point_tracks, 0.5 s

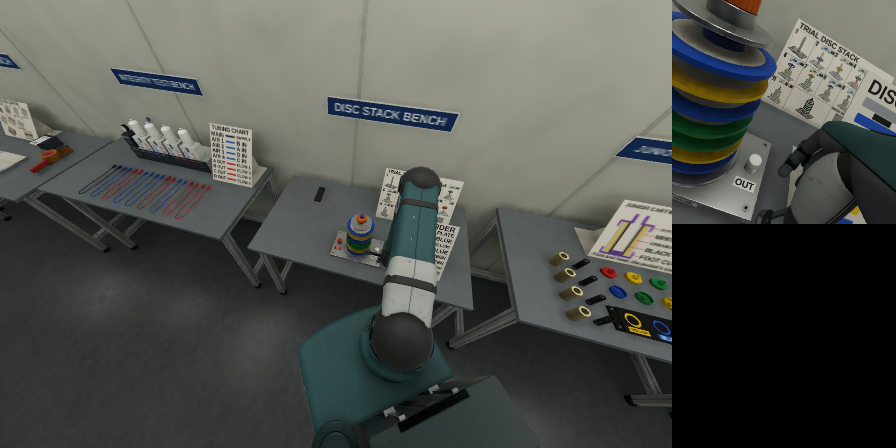R 213 153 1071, -18 52 84, 50 -68 53, 25, tips 15 19 124, 16 75 125, 6 43 74. Base. Camera 1076, 0 -62 -79
0: (389.1, 243.9, 0.970)
1: (377.7, 258.6, 1.059)
2: (381.5, 251.4, 1.083)
3: (0.015, 0.019, 0.124)
4: (0.016, 0.075, 0.125)
5: (0.006, 0.043, 0.074)
base: (0.000, 0.000, 0.000)

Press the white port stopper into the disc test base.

done
